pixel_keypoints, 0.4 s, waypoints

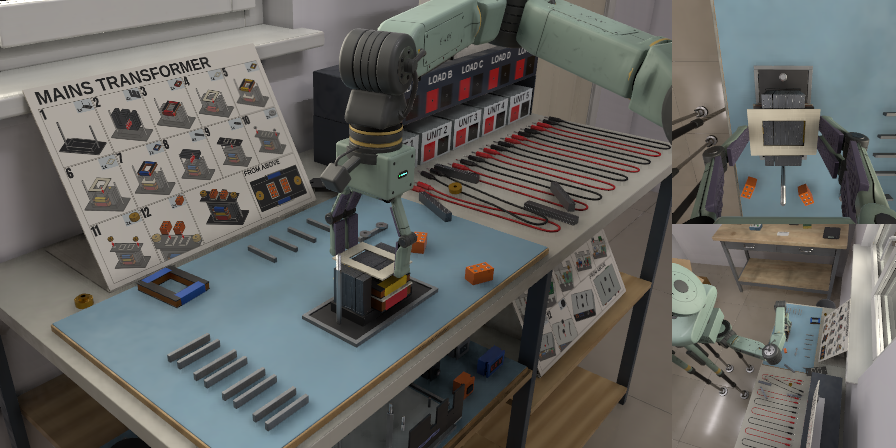R 46 38 879, 0 90 44, -74 -30 60, 83. Base. Camera 512, 0 -90 -44

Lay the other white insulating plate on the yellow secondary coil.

R539416502565564505508528499 B500500500
